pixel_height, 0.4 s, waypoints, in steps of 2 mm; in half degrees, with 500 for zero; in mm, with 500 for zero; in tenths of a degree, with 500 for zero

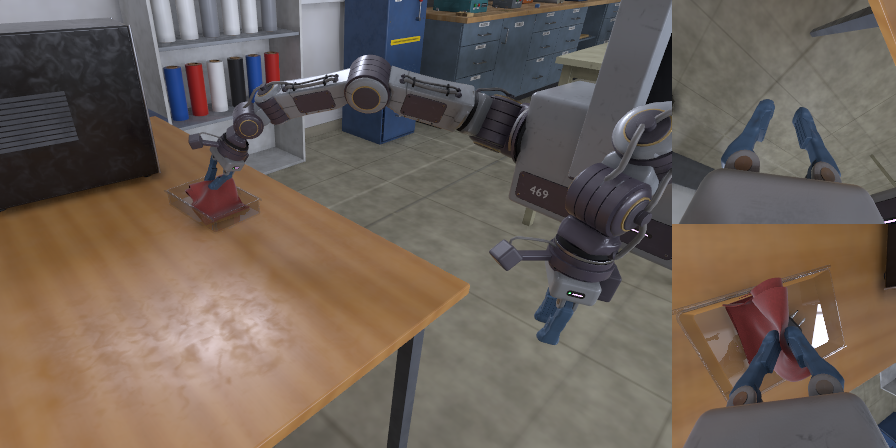R -280 448 936, -55 83 6, -60 -44 67, 3. L 271 392 419, -8 100 3, 29 0 96, 22. Base. Camera 1287, 1 51 86, 100 -1 0

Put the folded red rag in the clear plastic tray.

R206188406503501505523 L547322447
